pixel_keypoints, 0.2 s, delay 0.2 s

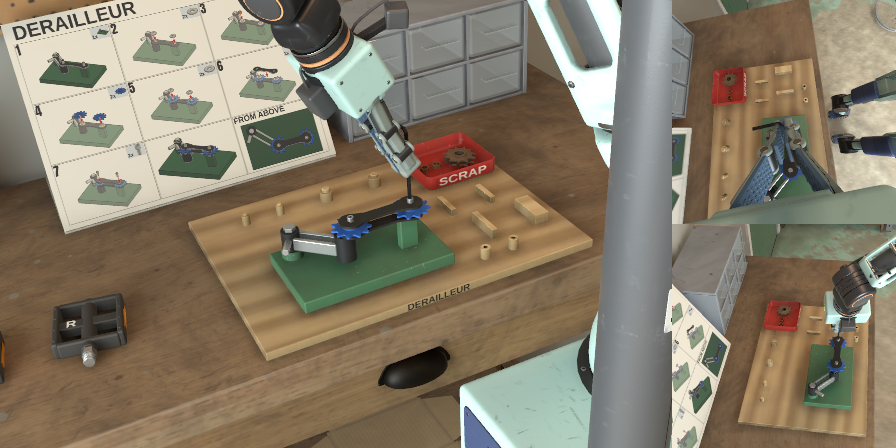R 77 -78 1081, 47 57 67, 54 41 -73, 3. Base. Camera 1555, -9 -84 -53

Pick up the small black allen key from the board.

R532307486560401496573406502 B500500500
